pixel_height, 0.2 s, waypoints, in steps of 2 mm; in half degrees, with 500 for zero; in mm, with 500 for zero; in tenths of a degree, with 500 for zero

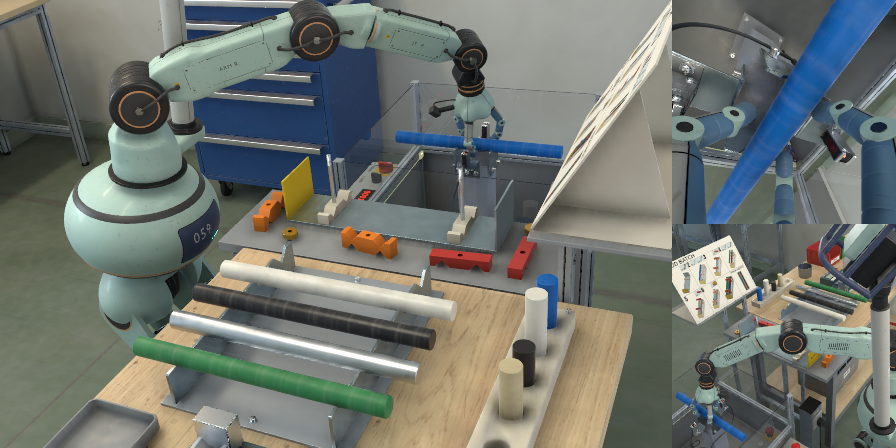R 247 834 1757, 10 97 22, 41 -24 88, 57, tips 0 -37 147, 32 18 146, -31 18 146. Base. Camera 1687, -5 50 86, 99 11 0

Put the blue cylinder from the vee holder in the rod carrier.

R477141426500500500501t500500500i500500500m500500500 B500500500
